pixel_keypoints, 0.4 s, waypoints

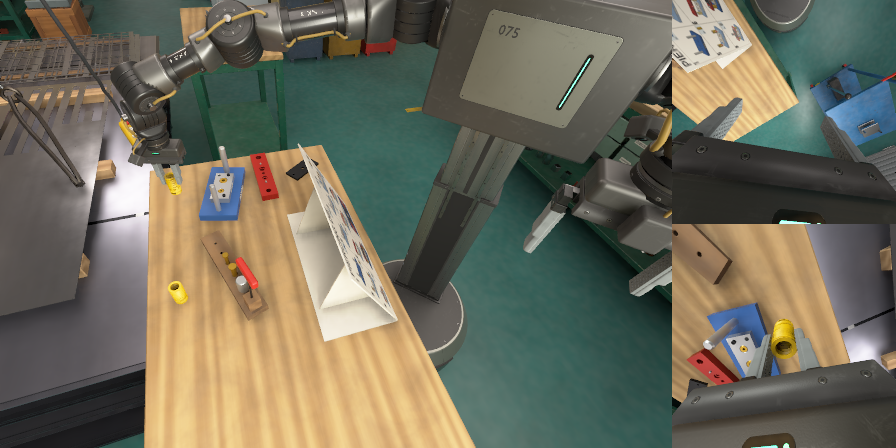R -458 -124 928, -6 65 76, -100 1 -9, 30. L 298 45 399, -6 65 76, 88 39 -26, 110. Base. Camera 1635, 6 -65 -76

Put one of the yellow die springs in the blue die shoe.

R334360463356417467339417467 L830442492808589493691520494 B500500500
